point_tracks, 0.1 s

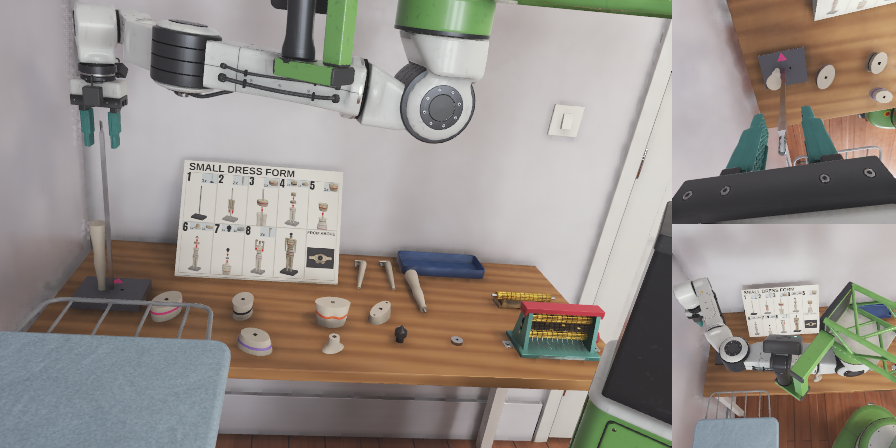R -479 -172 1083, -11 92 39, 99 7 10, 40. Base. Camera 683, 10 -92 -38
0: (97.4, 79.6, 1.037)
1: (86.2, 138.1, 1.080)
2: (116.5, 140.6, 1.087)
base: (0.000, 0.000, 0.000)

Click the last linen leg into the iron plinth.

0: (96.7, 65.2, 1.027)
1: (85.5, 124.8, 1.070)
2: (116.1, 127.4, 1.076)
